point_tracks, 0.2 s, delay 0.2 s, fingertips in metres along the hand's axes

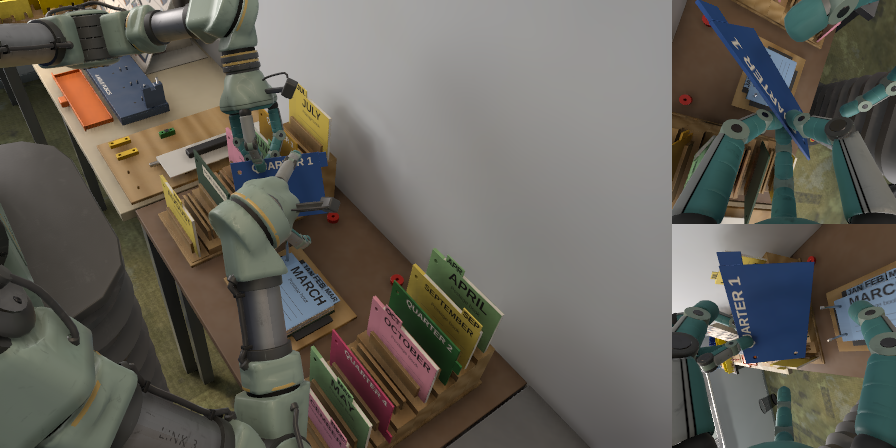R -95 -35 870, 2 -15 99, -41 90 15, 138, tips 0 -77 147, 67 38 147, -67 39 147. L -124 -102 923, 16 94 30, -7 32 -95, 0, tips 0 10 145, 5 -3 145, -5 -3 146. Base. Camera 870, 5 -68 -73
0: (263.7, 210.8, 0.751)
1: (294.7, 154.6, 0.858)
2: (255.4, 245.8, 0.881)
3 thumb: (0.000, -0.077, 0.147)
4 index: (0.067, 0.038, 0.147)
5 middle: (-0.067, 0.039, 0.147)
10: (245.6, 89.4, 0.886)
11: (259.5, 163.3, 0.913)
12: (261.8, 160.8, 0.932)
13 thumb: (0.000, 0.010, 0.145)
14 index: (0.005, -0.003, 0.145)
15 middle: (-0.005, -0.003, 0.146)
base: (0.000, 0.000, 0.000)

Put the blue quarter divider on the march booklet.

0: (269.2, 211.7, 0.774)
1: (290.7, 147.6, 0.872)
2: (262.7, 239.6, 0.909)
3 thumb: (0.000, -0.076, 0.147)
10: (248.0, 90.6, 0.890)
11: (264.5, 165.3, 0.897)
12: (267.4, 160.6, 0.945)
13 thumb: (0.000, -0.014, 0.130)
14 index: (-0.023, 0.013, 0.119)
15 middle: (0.025, 0.014, 0.119)
